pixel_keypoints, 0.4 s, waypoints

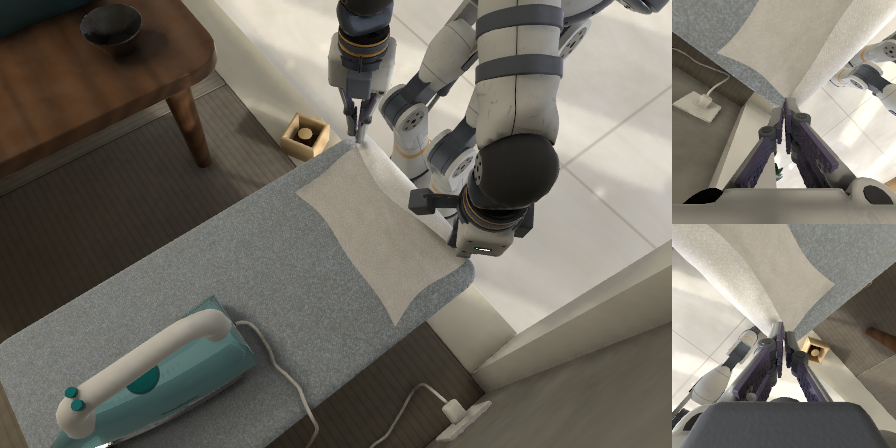R 33 -151 715, -1 51 86, -99 -11 6, 2. L 174 29 628, 7 34 94, 18 -93 32, 2. Camera 879, 4 -45 -89

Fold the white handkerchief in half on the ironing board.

R496302524503388521487386522 L617526525598559520597586515
